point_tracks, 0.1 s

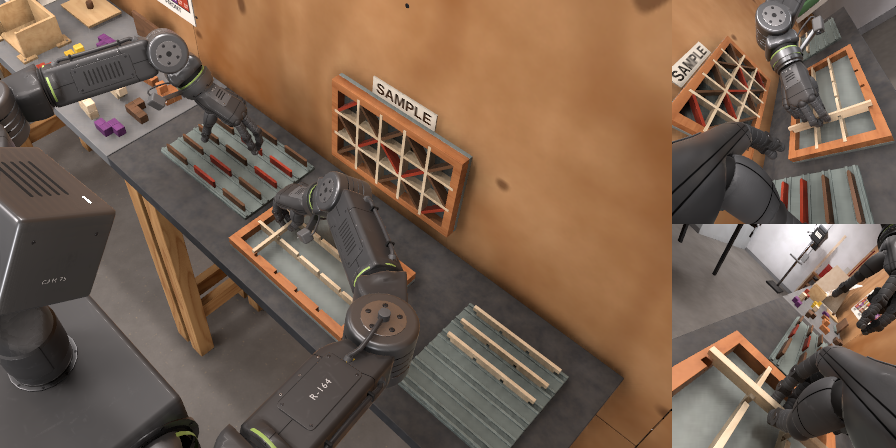R -88 1 1228, -12 55 82, -73 -61 30, 1, tips 13 33 104, 19 48 104, 3 47 102, -9 33 55, -17 33 50. L -195 -149 1221, 0 63 77, -97 -20 16, 81, tips 13 11 103, 20 -89 104, 6 -90 105, -8 -33 56, -18 -33 50. Base. Camera 995, 0 -63 -78
0: (292.0, 184.4, 1.129)
1: (291.8, 226.9, 1.225)
2: (283.6, 219.8, 1.231)
3: (0.013, 0.033, 0.104)
4: (0.019, 0.048, 0.104)
5: (0.003, 0.047, 0.102)
6: (-0.009, 0.033, 0.055)
7: (-0.017, 0.033, 0.050)
10: (220.8, 90.6, 1.128)
11: (203.8, 136.9, 1.229)
12: (255.1, 146.9, 1.212)
13: (0.013, 0.011, 0.103)
14: (0.020, -0.089, 0.104)
15: (0.006, -0.090, 0.105)
16: (-0.008, -0.033, 0.056)
17: (-0.018, -0.033, 0.050)
base: (0.000, 0.000, 0.000)

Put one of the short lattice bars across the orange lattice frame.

0: (293.7, 183.7, 1.133)
1: (292.1, 226.8, 1.227)
2: (284.5, 220.2, 1.233)
3: (0.014, 0.045, 0.100)
4: (0.018, 0.042, 0.102)
5: (0.004, 0.043, 0.100)
7: (-0.018, 0.033, 0.050)
10: (220.5, 90.6, 1.127)
11: (203.5, 136.9, 1.228)
12: (254.9, 147.0, 1.212)
13: (0.013, 0.010, 0.103)
14: (0.019, -0.089, 0.104)
